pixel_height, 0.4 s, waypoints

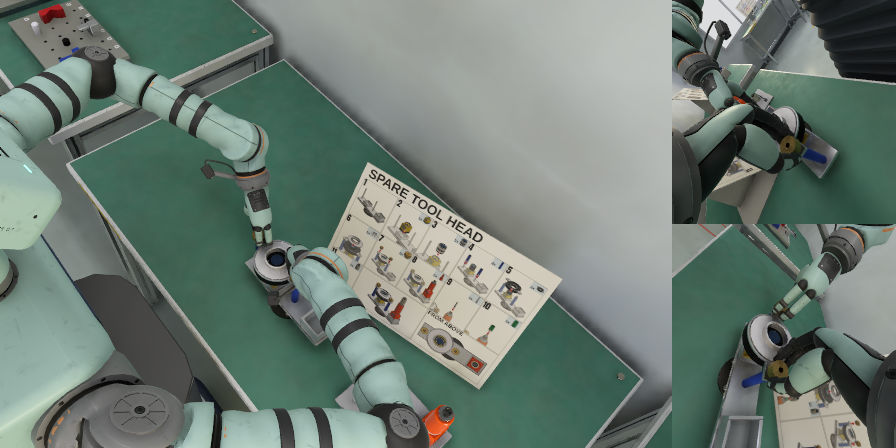R 14 946 496, 0 100 -2, -24 2 97, 19, tips 11 23 104, 21 54 106, 5 55 105. L -67 947 591, 0 100 0, -43 0 90, 19, tips 13 -23 104, 20 -55 105, 5 -54 105. Base. Camera 1080, 8 83 55, 100 -10 0

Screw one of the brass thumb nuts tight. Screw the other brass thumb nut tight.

R296276133502592500485t502511497i499493498m500496499 L257235133500589501485t500490497i499506499m500505498 B500500500
